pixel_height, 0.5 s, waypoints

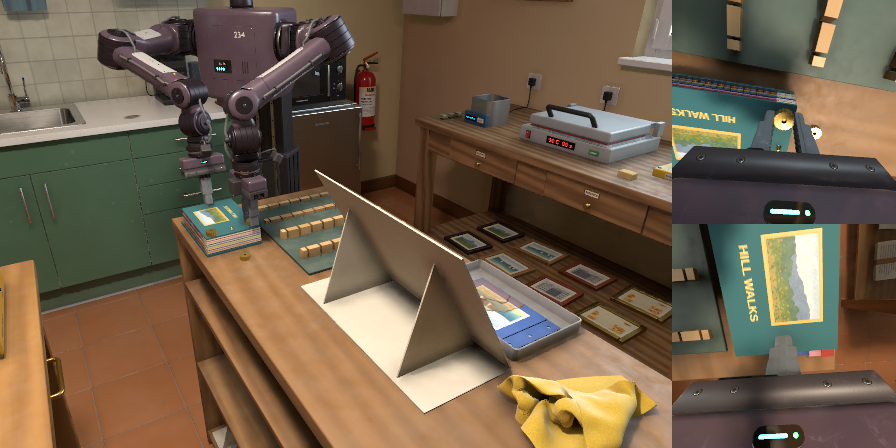R -351 535 1272, 9 99 -14, -86 0 -51, 0. L -214 535 1144, 0 100 0, 58 0 -82, 24. Base. Camera 603, 0 43 90, 100 0 0

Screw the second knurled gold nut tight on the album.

R207198069 L250218068500636500515 B500500500
